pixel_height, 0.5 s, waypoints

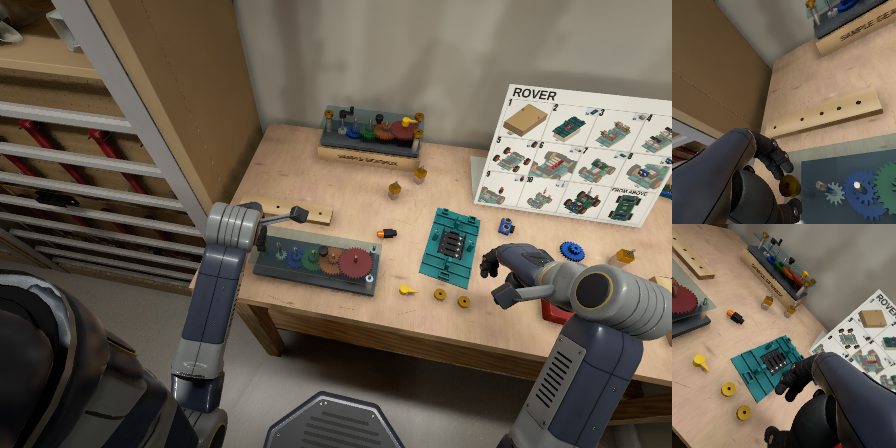R 291 540 241, 0 100 0, -5 0 100, 36, tips 15 21 124, 24 72 126, 6 72 125, -10 40 66, -21 39 59. L -167 597 376, 0 100 -1, 26 -1 -97, 29, tips 15 -25 124, 24 -69 125, 6 -69 125, -10 -41 64, -21 -39 59. Base. Head 12 55. Camera 685, 0 82 57, 100 0 0

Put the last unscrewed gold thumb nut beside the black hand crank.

R494284144t500499500i500500500m501500500r500500500l500500500 L260237089501602500499t499499500i500501500m500500500r500500500l500500500 B500500500 E500500
